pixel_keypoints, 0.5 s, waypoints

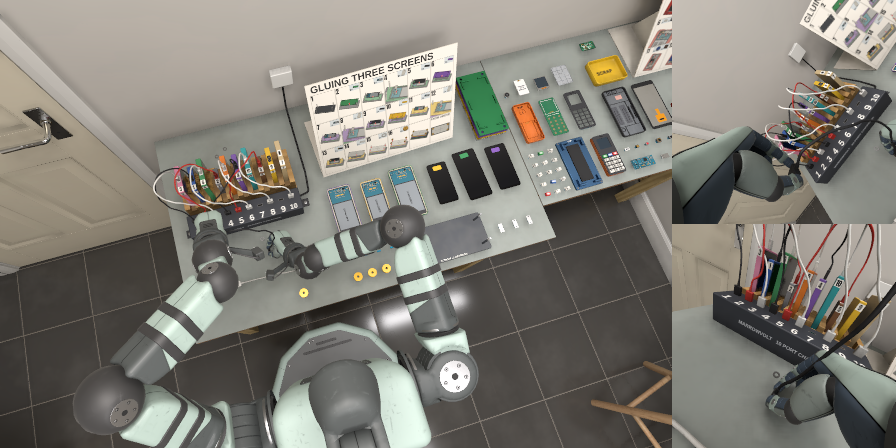R -185 73 1250, -46 35 82, -27 -93 24, 1, tips 13 30 104, 13 49 105, 6 38 54, -8 35 48. L -264 22 989, -16 30 94, 27 93 -25, 5, tips 12 -27 105, 13 -50 106, 6 -38 53, -8 -36 47. Base. Camera 1253, 2 -26 -96

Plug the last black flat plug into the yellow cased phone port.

R447514488435538492434532490t500506498i501494498m500500499r500500500 L376488500383519501380508499t501489497i502512496m500500500r500500500 B500500500
